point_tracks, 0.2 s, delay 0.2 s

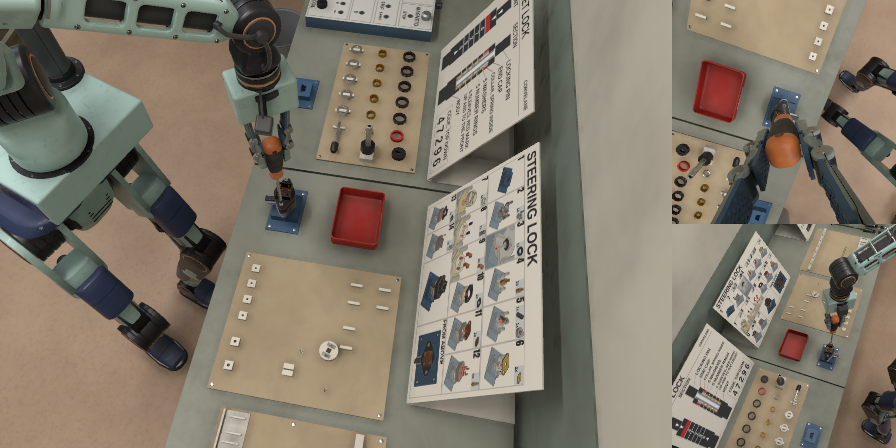R -110 -125 892, 0 49 87, -92 34 -19, 31. Base. Camera 1768, 0 -49 -87
0: (263.2, 103.7, 0.787)
1: (285.3, 146.7, 0.897)
2: (257.7, 156.0, 0.887)
base: (0.000, 0.000, 0.000)

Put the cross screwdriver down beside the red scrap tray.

0: (285.1, 85.8, 0.762)
1: (301.8, 138.8, 0.866)
2: (277.6, 143.5, 0.859)
